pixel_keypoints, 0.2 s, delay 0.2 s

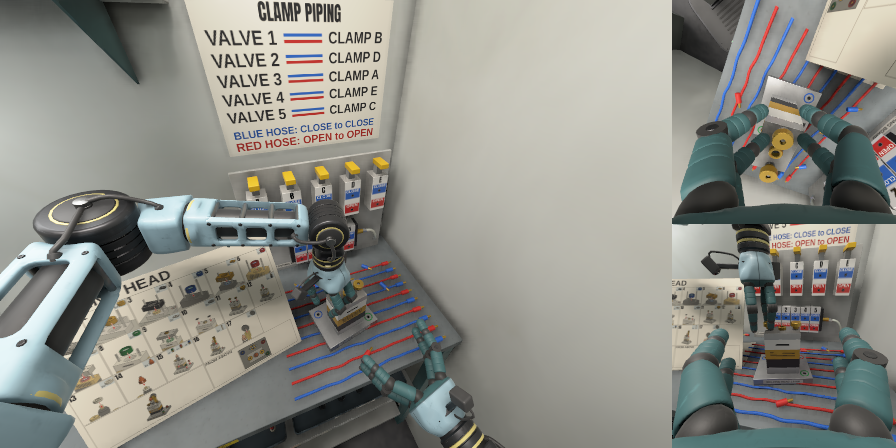R 112 234 447, -51 -59 63, 86 -32 40, 112, tips 19 -66 131, 19 66 131, -19 66 131, -19 -66 131. L -14 173 534, 0 78 63, -76 -41 51, 31, tips 19 24 131, 19 -24 131, -19 -24 131, -19 24 131. Base. Camera 1473, 0 -78 -62

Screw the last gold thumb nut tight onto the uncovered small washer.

R608785500t500500500i500500500m500500500r500500500 L493560501486605497500621505t500495500i500505500m500505500r500495500 B500500500
